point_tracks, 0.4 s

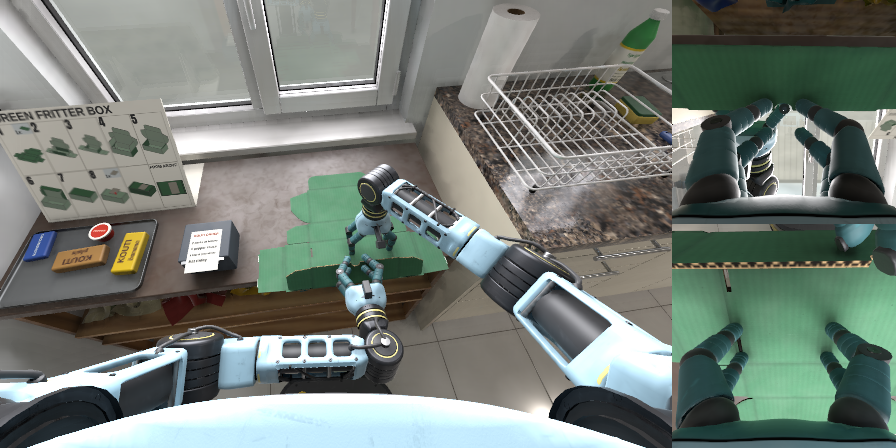R 92 54 737, 1 62 79, -99 11 -7, 86, tips 19 -51 131, 19 51 131, -19 51 131, -19 -51 131. L 49 99 641, -13 -58 80, -99 11 -8, 23, tips 18 20 131, 19 -20 131, -19 -21 131, -19 21 131. Base. Head 0 56. Camera 1399, 0 -56 -83
0: (372.8, 214.4, 0.643)
1: (387.3, 240.4, 0.741)
2: (349.5, 244.8, 0.733)
3: (0.019, -0.051, 0.131)
4: (0.019, 0.051, 0.131)
5: (-0.019, 0.051, 0.131)
6: (-0.019, -0.051, 0.131)
10: (367.0, 306.4, 0.545)
11: (346.7, 265.8, 0.640)
12: (364.6, 263.5, 0.643)
13: (0.018, 0.020, 0.131)
14: (0.019, -0.020, 0.131)
15: (-0.019, -0.021, 0.131)
16: (-0.019, 0.021, 0.131)
base: (0.000, 0.000, 0.000)
head: (0.000, 0.979)

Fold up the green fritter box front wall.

0: (373.0, 215.9, 0.649)
1: (387.3, 241.9, 0.746)
2: (349.9, 246.4, 0.738)
3: (0.019, -0.051, 0.132)
6: (-0.019, -0.050, 0.131)
10: (374.9, 341.2, 0.505)
11: (351.4, 292.5, 0.600)
12: (371.5, 289.7, 0.603)
14: (0.019, -0.021, 0.131)
15: (-0.019, -0.020, 0.131)
16: (-0.019, 0.020, 0.131)
